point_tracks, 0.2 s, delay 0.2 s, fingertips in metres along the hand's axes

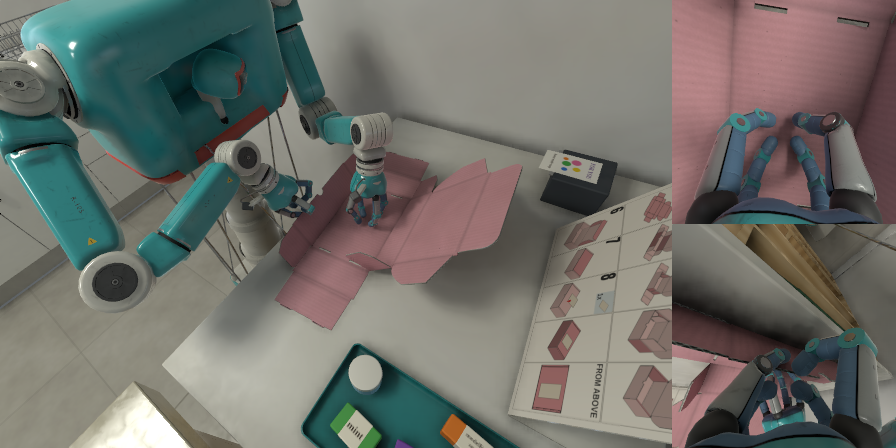R -71 -28 763, 56 47 68, 50 -85 18, 5, tips 0 1 123, 19 0 91, 0 19 91, -19 0 91. L 76 -16 774, 2 81 59, -93 23 -29, 27, tips 0 21 123, 21 0 123, 0 -19 123, -19 0 123. Base. Camera 605, -11 -64 -76
0: (270.5, 183.7, 0.681)
1: (302.7, 215.8, 0.761)
2: (307.9, 207.1, 0.766)
3 thumb: (0.000, 0.001, 0.123)
4 index: (0.019, 0.000, 0.091)
5 middle: (0.000, 0.019, 0.091)
6 ring: (-0.019, 0.000, 0.091)
10: (368.4, 171.9, 0.703)
11: (357.4, 218.7, 0.767)
12: (374.8, 214.3, 0.781)
13 thumb: (0.000, 0.021, 0.123)
14 index: (0.021, 0.000, 0.123)
15 middle: (0.000, -0.019, 0.123)
16 ring: (-0.019, 0.000, 0.123)
base: (0.000, 0.000, 0.000)

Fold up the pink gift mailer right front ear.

0: (272.9, 182.0, 0.677)
1: (307.4, 215.2, 0.750)
2: (311.7, 206.9, 0.756)
3 thumb: (0.000, 0.002, 0.122)
4 index: (0.019, 0.000, 0.092)
6 ring: (-0.020, 0.000, 0.090)
10: (368.6, 175.8, 0.713)
11: (354.6, 222.1, 0.774)
12: (376.8, 216.6, 0.793)
13 thumb: (0.000, 0.022, 0.123)
15 middle: (0.000, -0.033, 0.127)
16 ring: (-0.043, 0.000, 0.128)
